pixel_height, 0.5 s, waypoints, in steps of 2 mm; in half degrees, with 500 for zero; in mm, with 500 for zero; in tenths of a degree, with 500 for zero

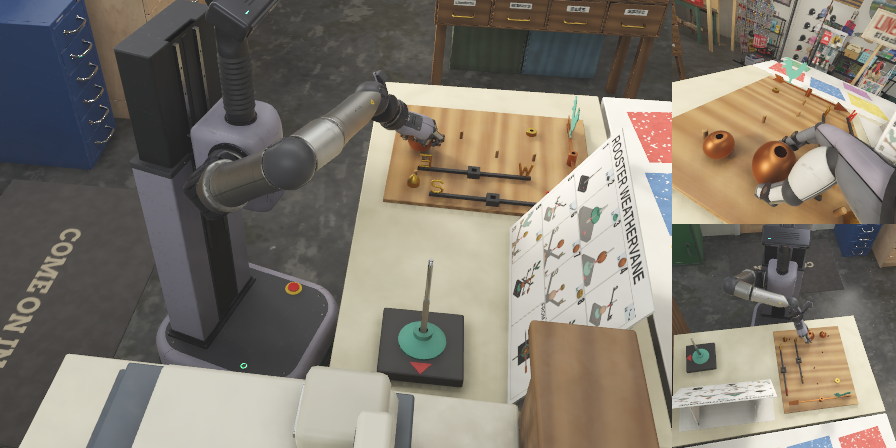R 178 954 1321, 10 88 46, 98 0 -21, 53, tips 13 8 105, 19 76 108, 5 70 105, -8 36 47. Base. Camera 1799, -1 67 74, 100 1 0

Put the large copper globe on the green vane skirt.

R426103505501541500485t500511499i500503499m500490498r500499500 B500500500
